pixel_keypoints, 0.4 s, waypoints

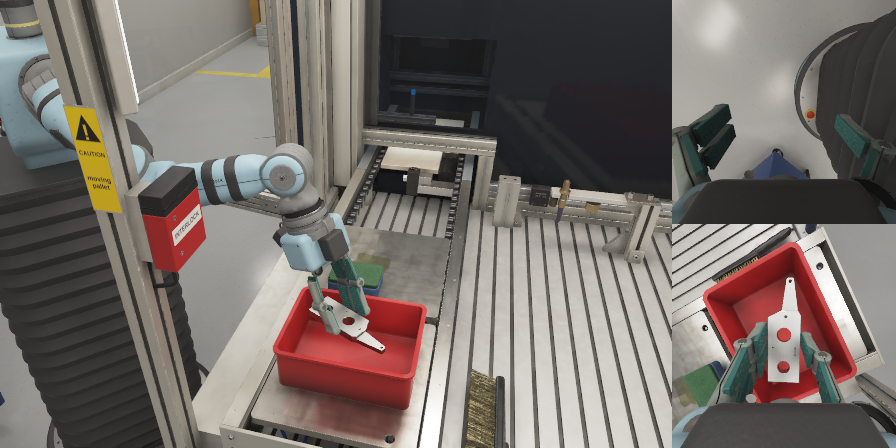R 10 131 801, 32 89 33, -66 46 -59, 41. L -705 141 1678, 6 78 63, 48 53 -70, 120. Camera 1595, -1 -84 -53

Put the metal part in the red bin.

R480571535516655530496683540 L262523500
